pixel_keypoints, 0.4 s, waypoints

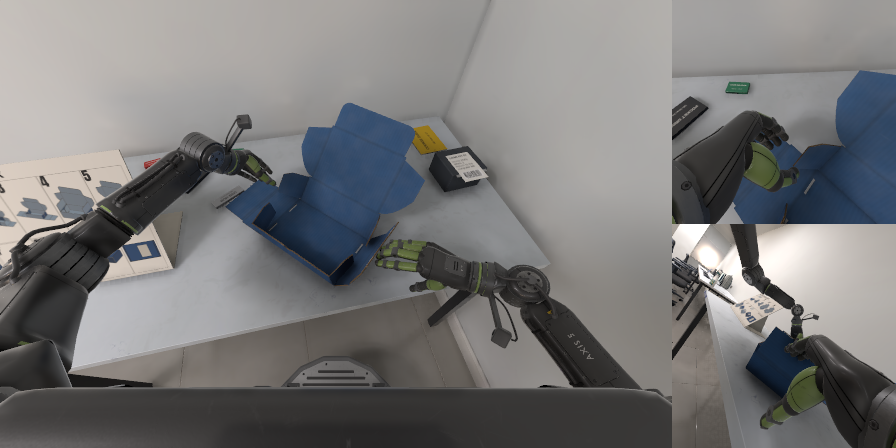R 135 111 562, -62 25 75, -71 -59 -39, 96, tips 15 -12 123, 21 106 124, 5 107 125, -12 107 122, -28 105 102. L -189 -133 733, 58 43 69, 40 59 -70, 44, tips 15 -18 124, 21 -77 125, 4 -76 125, -12 -77 122, -27 -79 109. Base. Head 0 55. Camera 1417, 0 -57 -82

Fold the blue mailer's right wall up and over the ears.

R613565501576594501544553500t500500500i500501500m500500500r499500499l500500500 L415410549450455541445437546t500500500i500500500r500500500l500500500 B500500500
